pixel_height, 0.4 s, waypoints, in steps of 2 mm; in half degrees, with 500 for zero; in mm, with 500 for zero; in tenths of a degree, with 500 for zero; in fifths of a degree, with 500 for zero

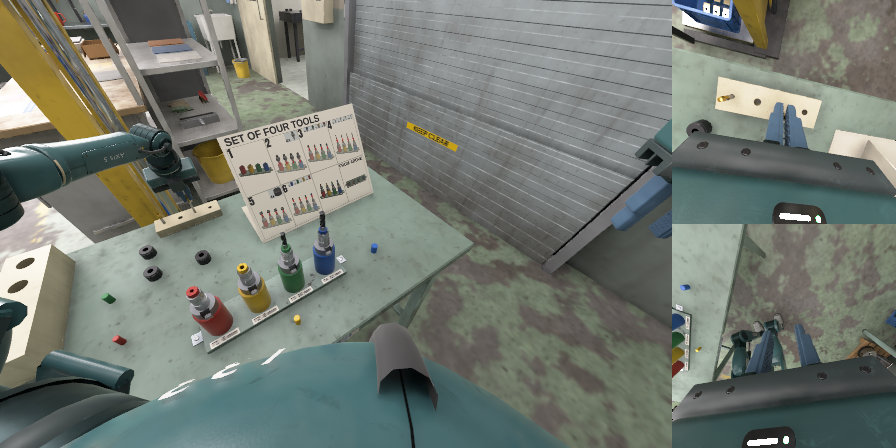R 391 214 209, 0 100 0, 95 -1 -32, 31. L -446 447 548, -17 95 24, 83 1 56, 4. Base. Head 12 46. Camera 1317, 0 72 70, 100 0 0

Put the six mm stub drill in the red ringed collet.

R644222552 L170169481500500500496 B500500500 E500500
